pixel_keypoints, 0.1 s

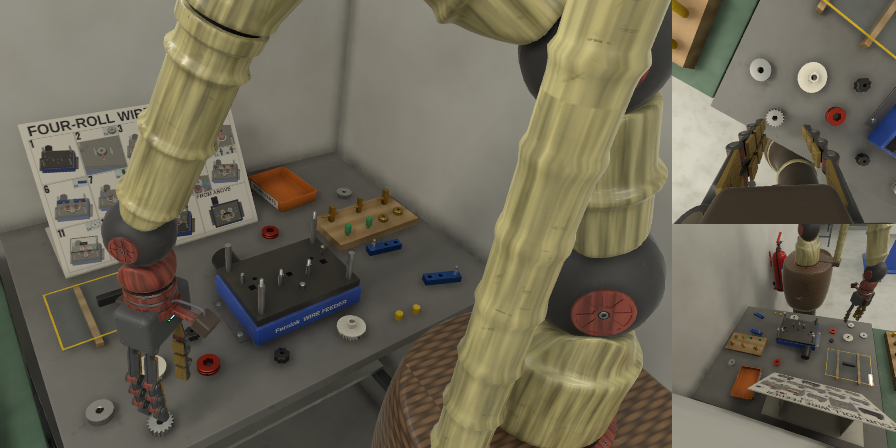R -242 234 771, -7 82 57, 36 -52 78, 59. Base. Camera 726, 8 -82 -57

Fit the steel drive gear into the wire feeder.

R313677503305795501339733502 B500500500
